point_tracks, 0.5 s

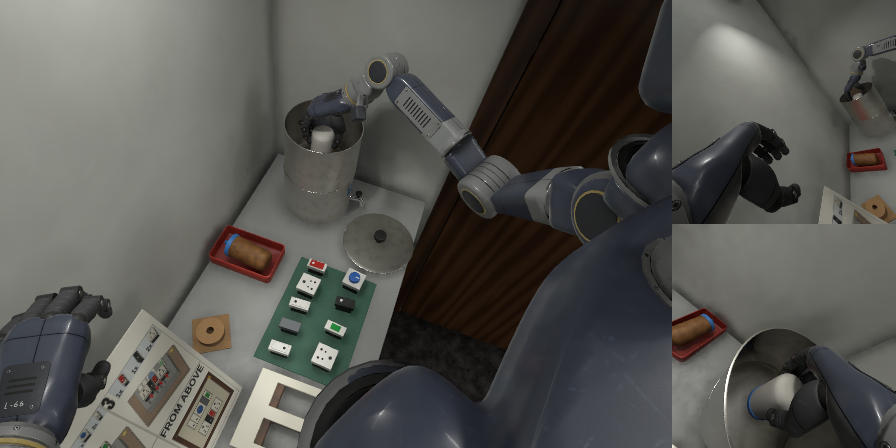R -33 -197 989, -9 58 81, -96 -27 9, 44, tips 16 17 124, 21 75 125, 4 77 125, -13 68 122, -28 87 110. L -250 123 444, -17 9 98, 10 99 -7, 43, tips 15 -18 124, 21 -76 125, 4 -76 125, -13 -77 122, -27 -79 110. Base. Camera 1638, 9 -58 -81
0: (324.7, 96.8, 0.892)
1: (334.1, 142.4, 0.986)
2: (308.2, 135.6, 0.992)
3: (0.016, 0.017, 0.124)
4: (0.021, 0.075, 0.125)
5: (0.004, 0.077, 0.125)
6: (-0.013, 0.068, 0.122)
7: (-0.028, 0.087, 0.110)
10: (38.3, 368.3, 0.326)
11: (99.8, 370.2, 0.441)
12: (96.2, 309.5, 0.446)
13: (0.015, -0.018, 0.124)
14: (0.021, -0.076, 0.125)
15: (0.004, -0.076, 0.125)
16: (-0.013, -0.077, 0.122)
17: (-0.027, -0.079, 0.110)
base: (0.000, 0.000, 0.000)

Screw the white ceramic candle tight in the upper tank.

0: (323.5, 96.5, 0.894)
1: (328.4, 143.5, 0.983)
2: (312.3, 133.7, 0.998)
3: (0.017, 0.055, 0.111)
4: (0.020, 0.053, 0.119)
5: (0.004, 0.062, 0.121)
6: (-0.012, 0.064, 0.120)
7: (-0.028, 0.088, 0.110)
10: (38.6, 367.9, 0.326)
11: (100.0, 369.9, 0.442)
12: (96.4, 309.2, 0.446)
